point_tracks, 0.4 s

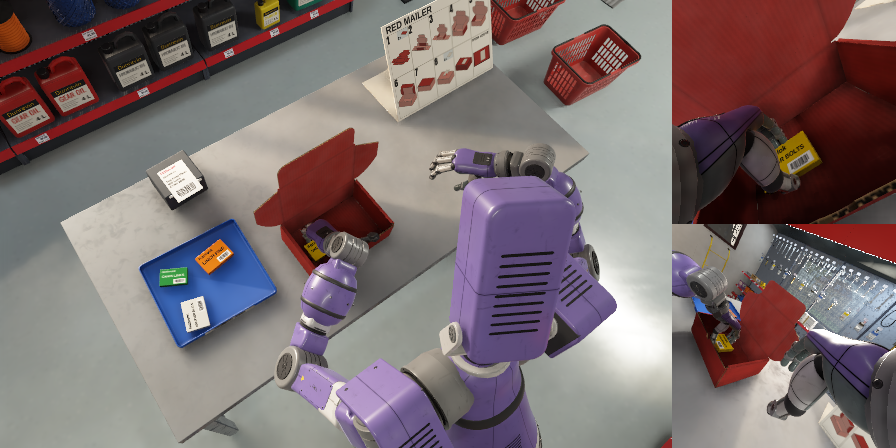R 276 -108 1208, -38 30 87, -87 -44 -23, 58, tips 15 11 125, 21 83 125, 4 83 125, -13 84 122. L -35 54 1322, -8 41 91, 60 75 -29, 50, tips 15 -13 124, 20 -78 125, 4 -78 125, -12 -78 122. Base. Camera 1235, 6 -43 -90
0: (475.8, 159.7, 1.103)
1: (457.9, 186.7, 1.217)
2: (432.5, 172.5, 1.199)
3: (0.015, 0.011, 0.125)
4: (0.021, 0.083, 0.125)
5: (0.004, 0.083, 0.125)
6: (-0.013, 0.084, 0.122)
10: (324.8, 224.8, 1.213)
11: (329.7, 252.4, 1.312)
12: (314.8, 233.0, 1.332)
13: (0.015, -0.013, 0.124)
14: (0.020, -0.078, 0.125)
15: (0.004, -0.078, 0.125)
16: (-0.012, -0.078, 0.122)
base: (0.000, 0.000, 0.000)

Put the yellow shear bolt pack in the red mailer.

3: (0.015, 0.011, 0.124)
4: (0.020, 0.083, 0.125)
5: (0.003, 0.084, 0.126)
10: (324.8, 224.8, 1.213)
11: (331.6, 254.9, 1.310)
12: (312.9, 230.6, 1.335)
13: (0.015, -0.003, 0.125)
14: (0.021, -0.088, 0.125)
15: (0.004, -0.088, 0.125)
16: (-0.012, -0.089, 0.122)
